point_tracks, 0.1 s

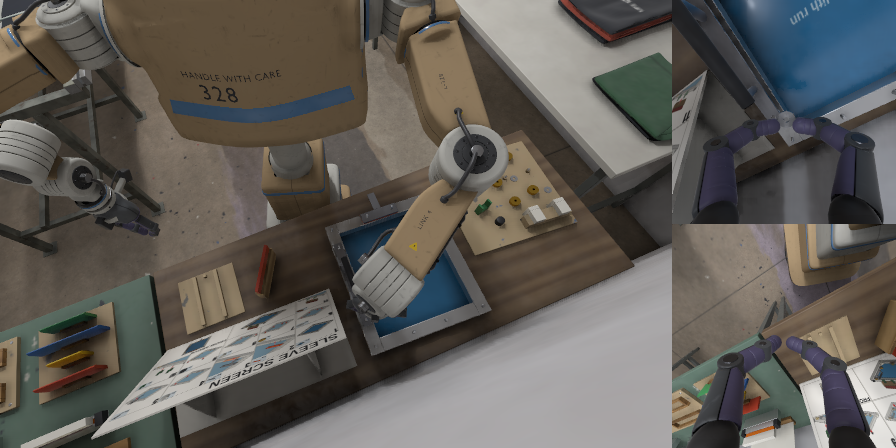R -439 17 767, 7 41 91, 98 13 -13, 4, tips 0 -11 146, 0 10 146. L 86 195 734, 7 40 91, 99 11 -12, 12, tips 0 17 130, 0 -12 130. Base. Camera 836, -7 -41 -91
0: (110.6, 207.1, 0.658)
1: (141.2, 229.8, 0.769)
2: (150.8, 231.2, 0.766)
3: (0.000, -0.011, 0.146)
4: (0.000, 0.010, 0.146)
10: (375.8, 300.5, 0.624)
11: (380.8, 311.7, 0.732)
12: (366.2, 309.6, 0.736)
13: (0.000, 0.017, 0.130)
14: (0.000, -0.012, 0.130)
base: (0.000, 0.000, 0.000)

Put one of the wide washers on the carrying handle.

0: (110.4, 207.2, 0.658)
1: (141.0, 229.8, 0.769)
2: (150.7, 231.3, 0.766)
10: (366.0, 308.1, 0.632)
11: (369.5, 318.3, 0.739)
12: (360.6, 317.0, 0.742)
13: (0.000, 0.012, 0.127)
14: (0.000, -0.004, 0.126)
